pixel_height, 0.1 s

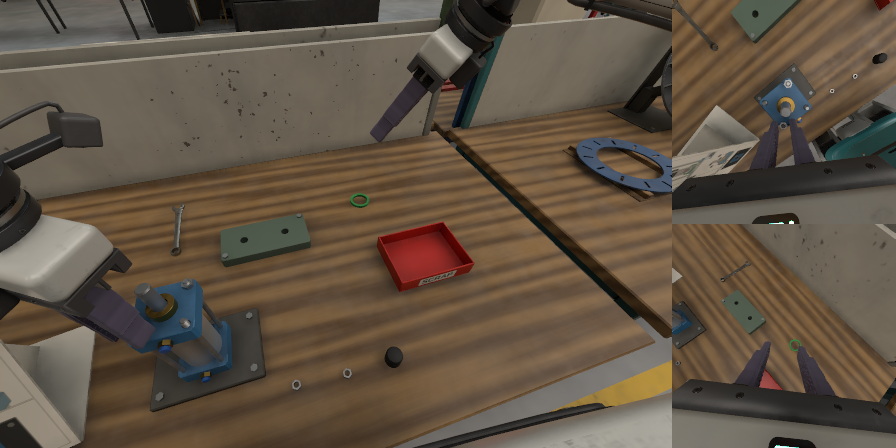R 89 238 446, -42 87 27, 55 0 84, 50. L -228 302 117, 0 100 0, 97 0 -24, 21. Base. Camera 499, 0 74 67, 100 0 0

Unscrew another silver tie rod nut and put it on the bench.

R387124260 L123327202500553500500 B500500500
